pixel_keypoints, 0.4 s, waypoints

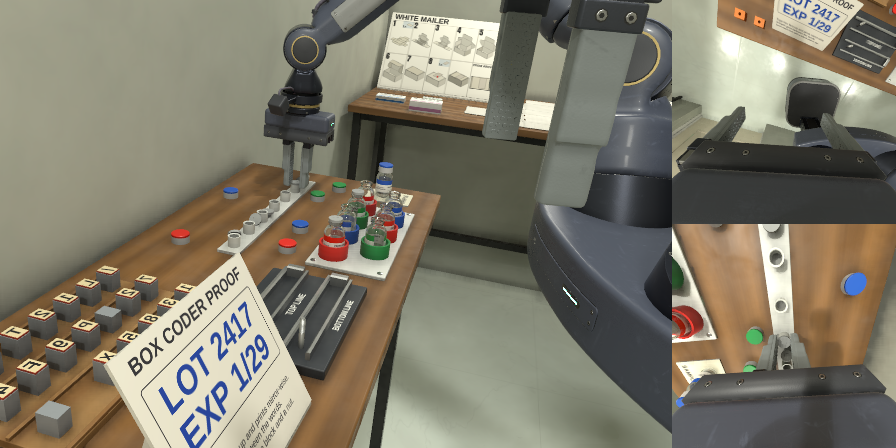R -70 -79 1017, -9 92 39, -96 -19 22, 18. L 102 -43 309, -8 92 38, 4 -38 92, 110. Camera 353, 9 -92 -38

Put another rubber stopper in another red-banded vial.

R465321495469425496451420495 L745082501
